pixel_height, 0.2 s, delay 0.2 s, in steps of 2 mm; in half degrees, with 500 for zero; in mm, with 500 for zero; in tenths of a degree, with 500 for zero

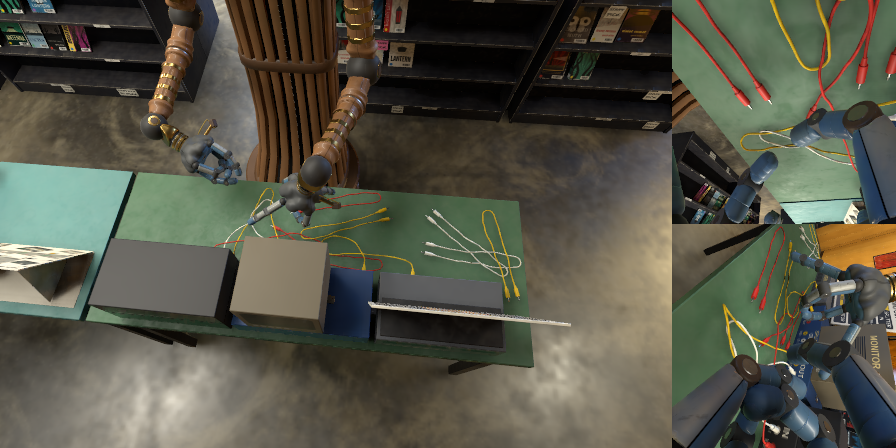R -358 1113 683, 83 40 -39, -17 -49 -86, 0, tips 0 17 153, 17 1 179, 0 -24 111, -17 0 179. L -173 1162 589, -34 93 10, 43 25 -87, 26, tips 0 22 163, 146 0 158, 0 -23 163, -145 0 158. Base. Camera 2061, -2 91 41, 100 3 0

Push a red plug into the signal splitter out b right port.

R234175474t500502500i500500500m500499502r500500500 L292208450491529489500t500500500i500500500m500500500r500500500
